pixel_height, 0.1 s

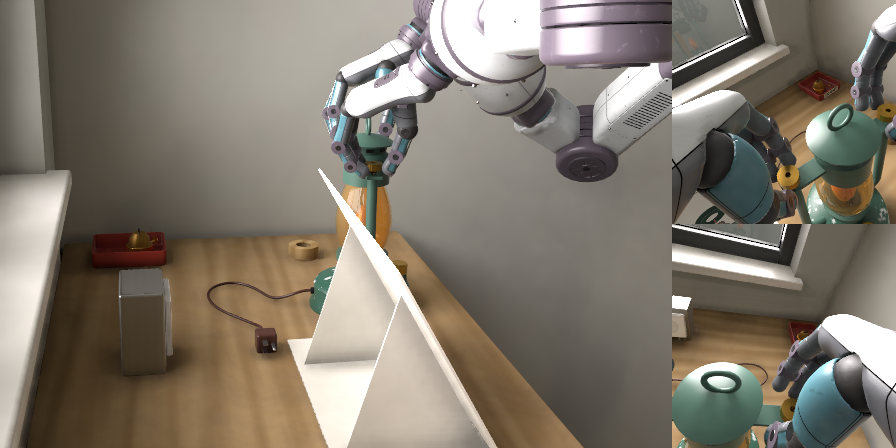R 51 334 1511, -6 96 -26, -98 0 22, 36, tips 21 28 154, 34 84 154, 9 86 155. L 71 336 1356, 4 96 28, 99 0 -13, 20, tips 19 -40 152, 34 -84 155, 9 -78 154. Base. Camera 598, 1 30 95, 100 -3 0

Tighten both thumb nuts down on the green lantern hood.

R360137262499462500498t500502500i500500500m500499500 L377163259499460500513t502508501i499496499m500491500 B500500500
